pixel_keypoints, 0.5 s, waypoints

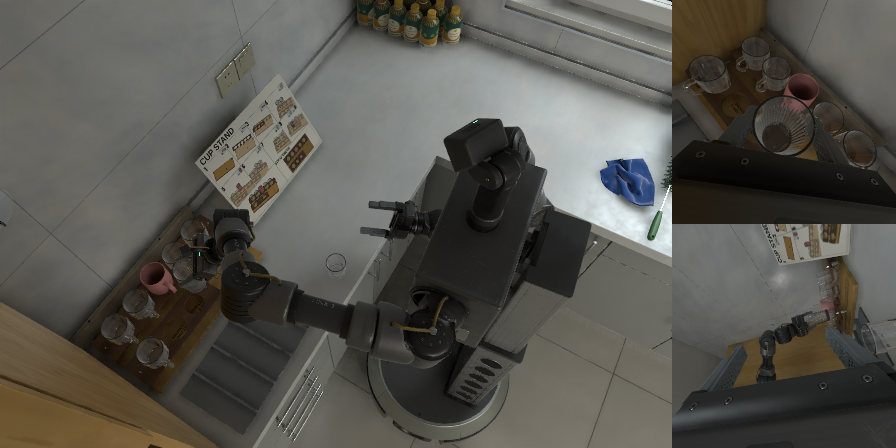R 93 -17 1464, -99 -11 -11, -15 60 79, 110. L -416 130 1415, -72 42 56, -13 -86 49, 73. Base. Camera 1468, -5 -49 -87

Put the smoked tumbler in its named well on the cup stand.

R572496500 L350603475326608472326651475 B500500500
